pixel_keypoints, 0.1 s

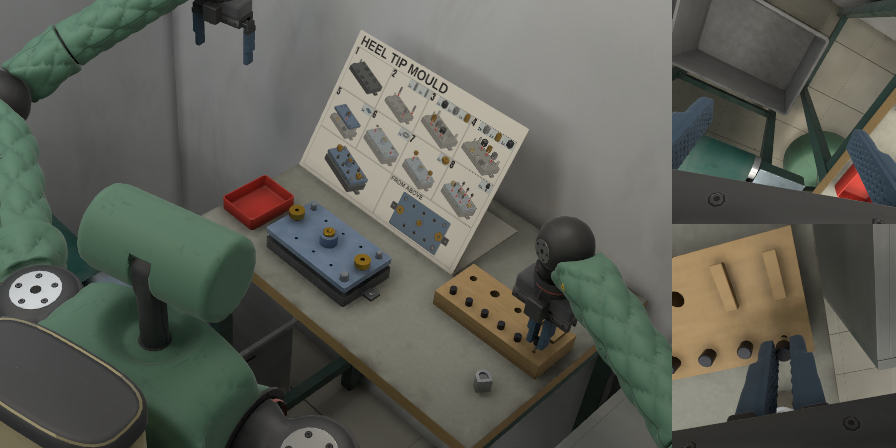R 332 187 1653, -6 75 66, 68 52 -52, 12. L -226 -355 2031, -6 75 66, 84 39 -37, 110. Camera 1283, 6 -75 -66

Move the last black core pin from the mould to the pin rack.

R714592499694664497703675501 L387157500414253500362221500
